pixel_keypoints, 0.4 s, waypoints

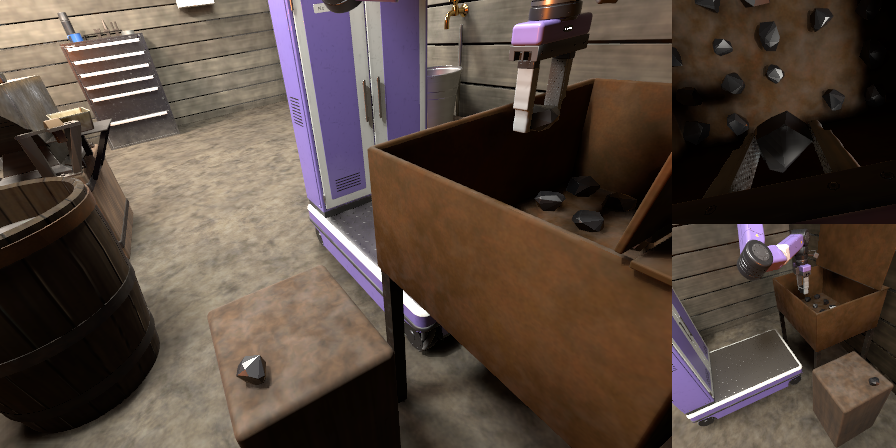R 331 -173 559, 14 85 51, -88 34 -33, 58. Camera 406, -13 -85 -51

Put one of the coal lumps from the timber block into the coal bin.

R694358624696446606671463617
